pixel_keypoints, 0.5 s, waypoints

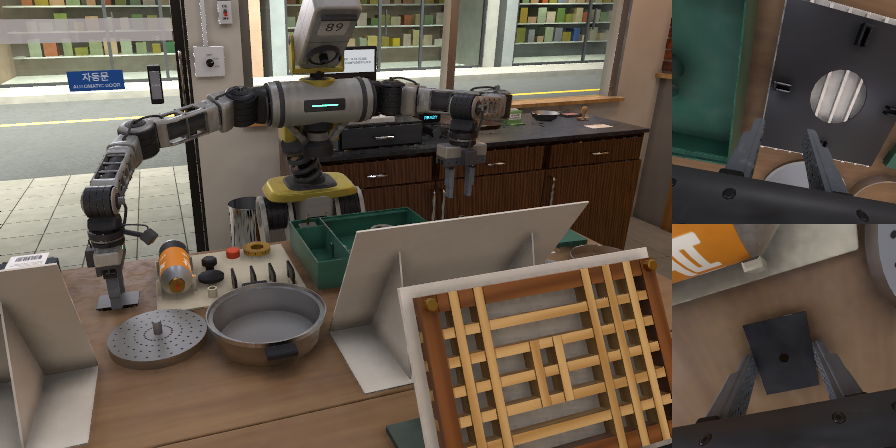R -457 150 1149, 1 93 36, 27 35 -90, 59. L 304 -80 1358, 1 93 36, 95 -12 28, 40. Base. Camera 564, -1 -93 -36

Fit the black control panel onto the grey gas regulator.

R271512492282580490279603495 B500500500
